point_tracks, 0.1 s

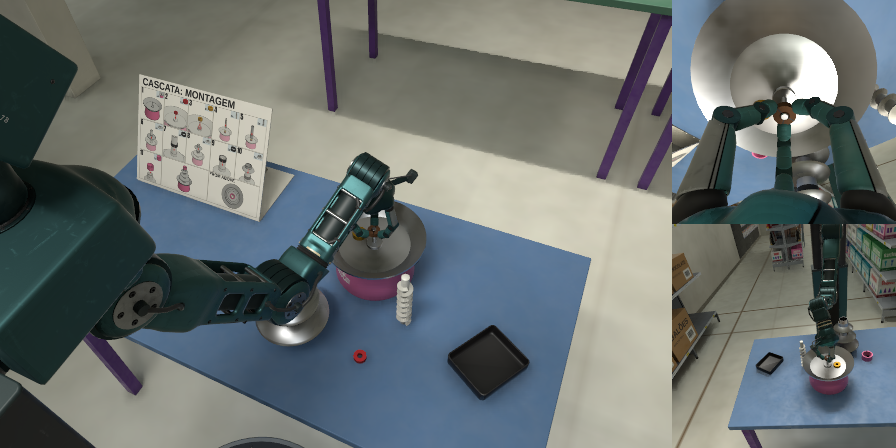R 83 10 1190, 7 66 75, -12 75 -65, 22, tips 0 -18 152, 17 10 152, -17 10 152. Camera 1781, -7 -65 -75
0: (371.4, 189.4, 1.100)
1: (373.4, 220.7, 1.204)
2: (372.0, 235.0, 1.177)
3: (0.000, -0.018, 0.152)
4: (0.017, 0.010, 0.152)
5: (-0.017, 0.010, 0.152)

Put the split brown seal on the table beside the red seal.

0: (371.5, 184.2, 1.088)
1: (373.2, 218.8, 1.186)
2: (372.3, 227.9, 1.169)
3: (0.000, -0.005, 0.146)
4: (0.000, 0.000, 0.143)
5: (-0.001, 0.001, 0.144)
